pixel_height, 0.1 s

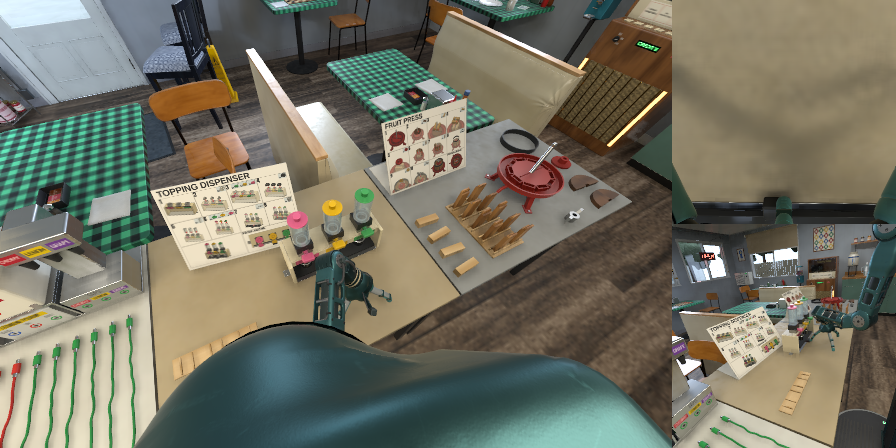R 63 834 284, 2 100 -3, -100 2 7, 148, tips 0 -109 135, 94 54 138, -95 55 137. Base. Head -25 55. Camera 847, 0 82 57, 100 0 0

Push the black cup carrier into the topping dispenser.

R354298014t500500500i500501500m501500499 B500500500
